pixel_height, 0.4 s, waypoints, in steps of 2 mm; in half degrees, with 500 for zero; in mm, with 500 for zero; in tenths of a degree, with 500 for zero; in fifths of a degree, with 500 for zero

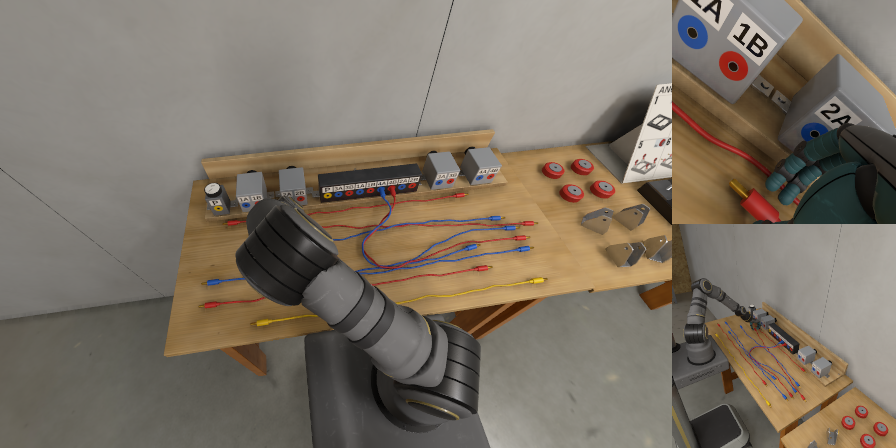R -130 682 486, -7 100 3, 1 -3 100, 22, tips 13 22 104, 20 57 105, 5 57 105. Base. Head -9 55. Camera 1553, 0 82 58, 100 0 0

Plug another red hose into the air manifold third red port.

R290223430500501499501t500500500i500501500m500500500 B501500500 E500500
